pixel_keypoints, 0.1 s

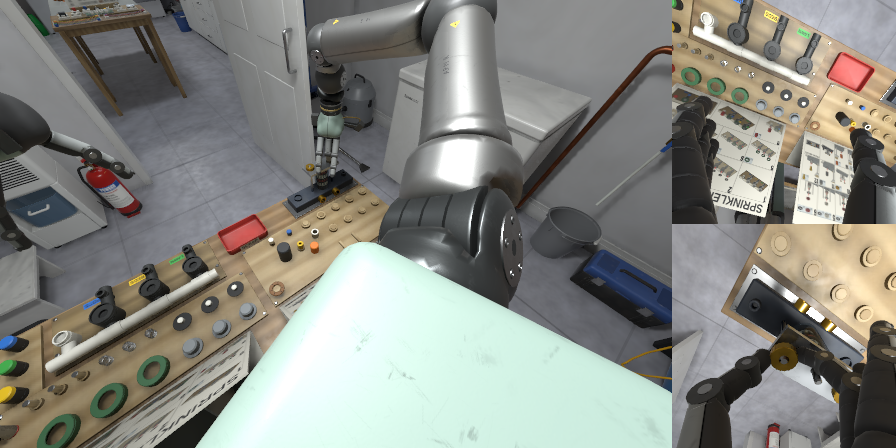R -14 -221 789, 0 62 78, -22 76 -61, 21, tips 0 -21 144, 23 85 142, 0 18 146, -23 77 145. L -388 -38 358, 0 62 79, 54 -66 52, 126, tips 0 76 145, 23 -74 147, 0 -74 147, -23 -74 147. Camera 623, 0 -62 -79

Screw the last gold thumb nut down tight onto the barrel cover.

R494344501496390505493404497t500499500i500499502m500501500r500500500 L146345501286420500176511500
